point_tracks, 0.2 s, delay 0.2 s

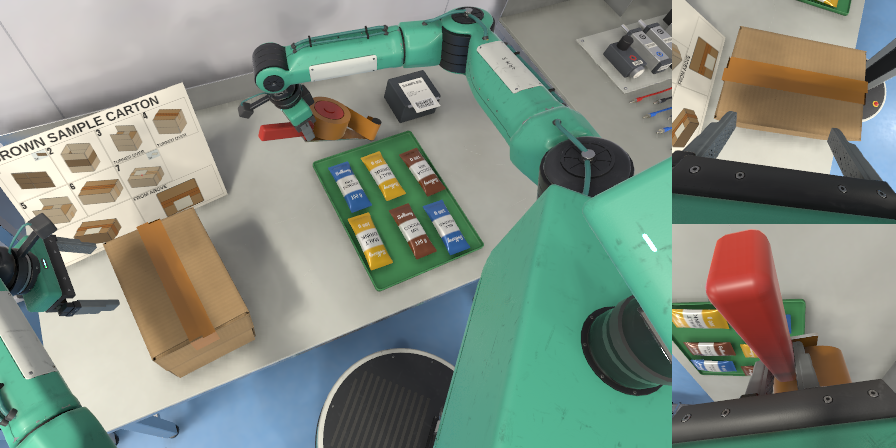R -69 -215 1071, 26 40 88, -51 -72 48, 22. L -405 88 788, 43 14 89, 51 78 -36, 108. Base. Camera 1051, 7 -46 -88
0: (286.9, 96.7, 0.966)
1: (309.4, 135.6, 1.061)
2: (300.8, 124.4, 1.081)
10: (25.0, 271.9, 0.681)
11: (109.9, 306.5, 0.765)
12: (85.2, 245.0, 0.811)
base: (0.000, 0.000, 0.000)

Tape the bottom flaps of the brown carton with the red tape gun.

0: (280.9, 94.3, 1.068)
1: (305.8, 119.0, 1.171)
2: (301.8, 113.9, 1.180)
10: (24.9, 272.2, 0.681)
11: (109.8, 306.7, 0.765)
12: (85.2, 245.2, 0.811)
